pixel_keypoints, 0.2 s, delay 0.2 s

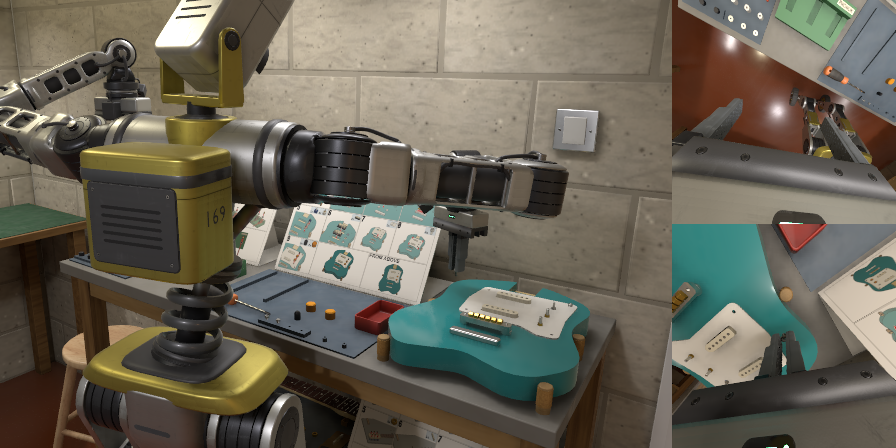R 252 85 1199, -2 97 25, -53 -22 82, 8. L -450 -149 1236, -1 97 26, 93 10 -34, 110. Base. Camera 503, 1 -97 -26

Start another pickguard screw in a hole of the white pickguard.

R656483522656565527647563517 L287311500 B500500500
